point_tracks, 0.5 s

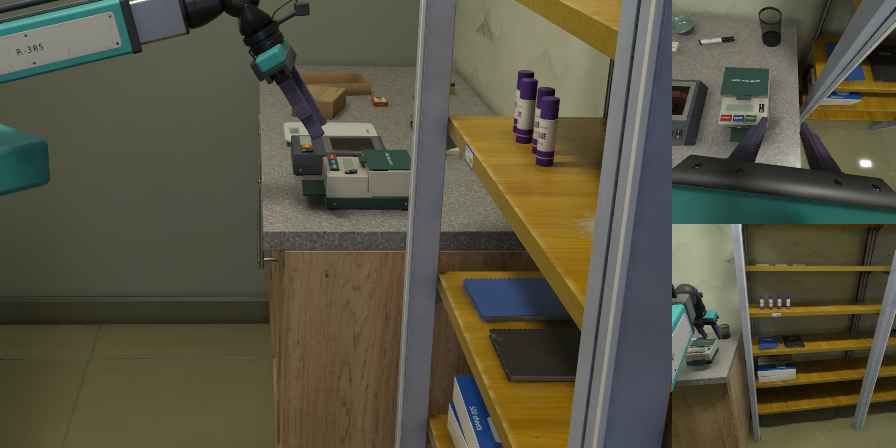R -35 -178 1896, 50 81 30, -4 37 -93, 60. Camera 1572, 3 -94 -34
0: (281.9, 68.3, 1.860)
1: (317.3, 118.8, 1.933)
2: (314.6, 131.2, 1.858)

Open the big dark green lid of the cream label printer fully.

0: (297.6, 66.9, 1.964)
1: (333.0, 111.4, 2.041)
2: (336.1, 122.0, 1.966)
